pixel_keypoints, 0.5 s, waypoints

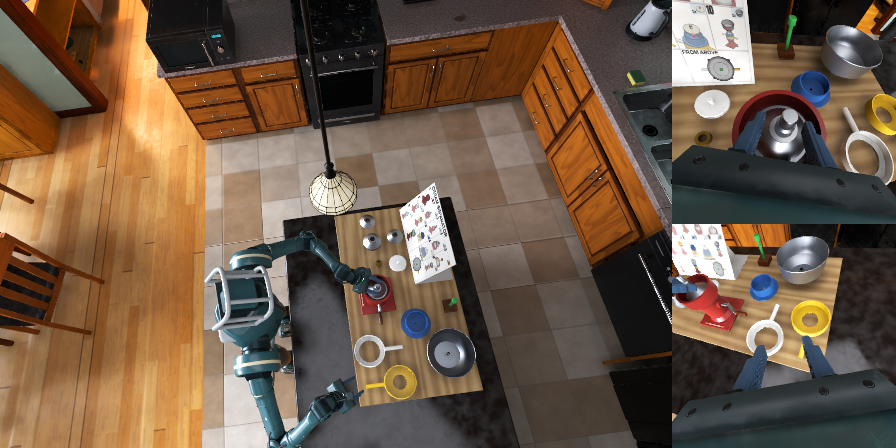R 81 640 1553, 64 -9 77, 55 75 -36, 49. L 188 289 1803, 77 39 50, -21 90 -38, 51. Base. Camera 2900, -7 -40 -91

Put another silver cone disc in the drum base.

R500759500 L512566492530588493533566493 B500500500
